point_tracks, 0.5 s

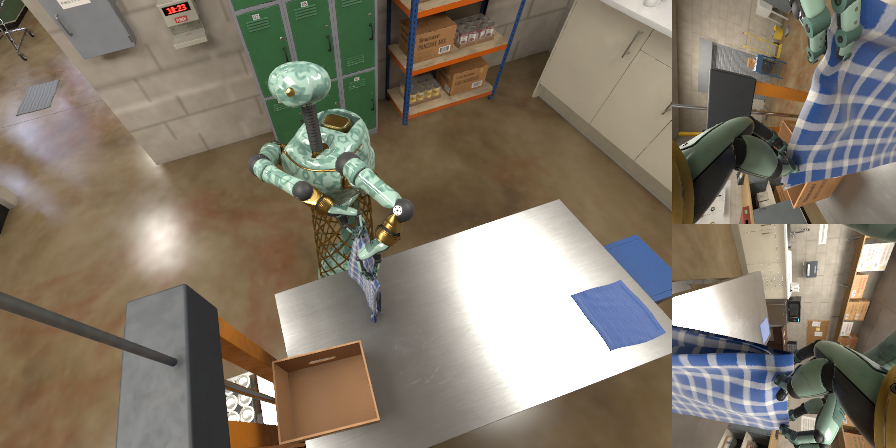R 59 36 929, 33 92 22, 94 -31 -13, 0, tips 15 46 101, 18 58 105, 4 31 101. L 96 135 857, 19 86 47, 98 -22 1, 0, tips 13 -32 105, 16 -46 104, 2 -42 107. Camera 1122, -11 -55 -83
0: (341.7, 196.8, 0.903)
1: (352.0, 236.6, 0.931)
2: (358.6, 234.5, 0.928)
3: (0.015, 0.046, 0.101)
4: (0.018, 0.058, 0.105)
5: (0.004, 0.031, 0.101)
10: (364.3, 235.4, 0.801)
11: (374.6, 272.6, 0.857)
12: (367.3, 274.2, 0.857)
13: (0.013, -0.032, 0.105)
14: (0.016, -0.046, 0.104)
15: (0.002, -0.042, 0.107)

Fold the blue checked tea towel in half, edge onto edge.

0: (339.1, 193.8, 0.888)
1: (349.6, 234.3, 0.916)
2: (356.3, 232.1, 0.913)
3: (0.016, 0.058, 0.094)
4: (0.017, 0.047, 0.102)
5: (0.005, 0.029, 0.100)
10: (361.7, 232.5, 0.787)
11: (372.3, 270.4, 0.843)
12: (364.9, 272.1, 0.842)
13: (0.016, -0.060, 0.092)
14: (0.017, -0.035, 0.099)
15: (0.005, -0.029, 0.100)
